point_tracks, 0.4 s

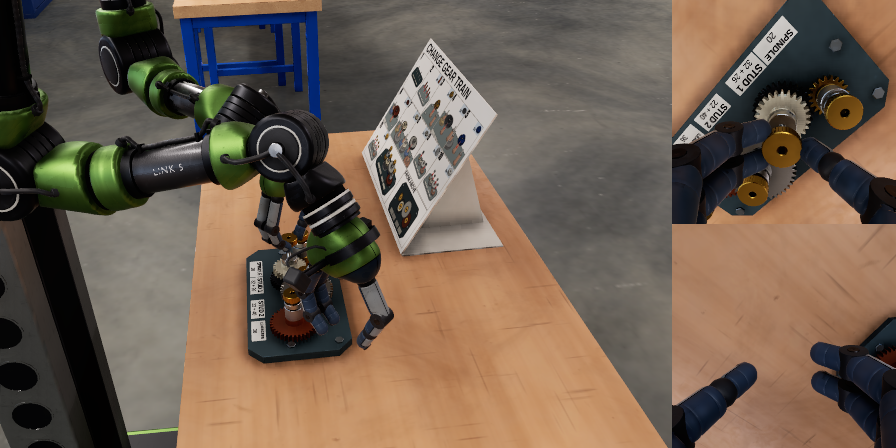R 11 125 805, 2 84 53, -79 -31 53, 38, tips 0 -28 145, 12 27 146, -12 27 146. L -75 20 1080, 0 85 53, 70 -38 61, 19, tips 0 19 145, 12 -18 146, -12 -17 146. Base. Camera 698, -2 -85 -53
0: (342.4, 244.4, 0.741)
1: (363.5, 336.1, 0.790)
2: (325.3, 317.3, 0.821)
3: (0.000, -0.028, 0.145)
4: (0.012, 0.027, 0.146)
5: (-0.012, 0.027, 0.146)
10: (285.3, 169.2, 1.017)
11: (297.2, 230.8, 1.091)
12: (279.4, 240.1, 1.068)
13: (0.000, 0.019, 0.145)
14: (0.012, -0.018, 0.146)
15: (-0.012, -0.017, 0.146)
base: (0.000, 0.000, 0.000)

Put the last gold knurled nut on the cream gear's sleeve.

0: (342.4, 244.1, 0.741)
1: (363.5, 335.9, 0.790)
2: (325.4, 317.2, 0.821)
4: (0.012, 0.026, 0.146)
10: (285.4, 173.9, 1.020)
11: (294.1, 236.7, 1.090)
12: (283.0, 242.5, 1.076)
13: (0.000, 0.007, 0.141)
14: (0.012, -0.007, 0.142)
15: (-0.012, -0.008, 0.143)
